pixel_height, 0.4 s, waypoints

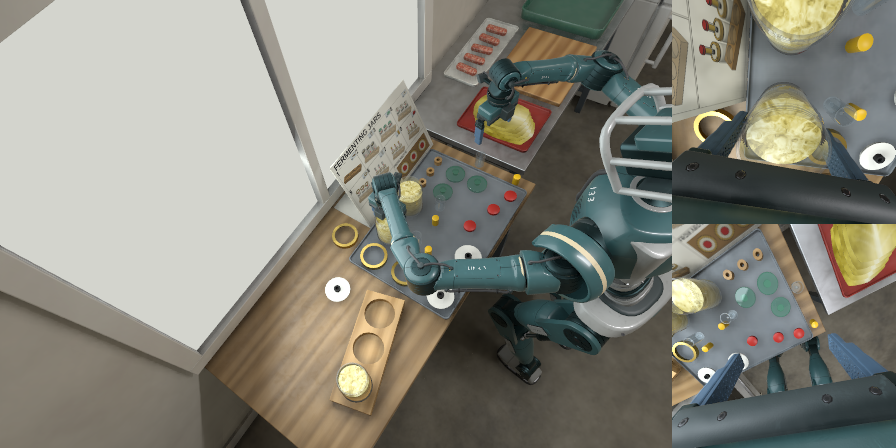R 288 1088 882, 0 100 0, 79 0 61, 110. L -39 1279 709, 0 100 0, 76 0 -64, 91. Base. Camera 1400, -14 87 48, 99 16 0

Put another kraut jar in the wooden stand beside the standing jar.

R493128312500500500500 L378260157500500500490 B500500500
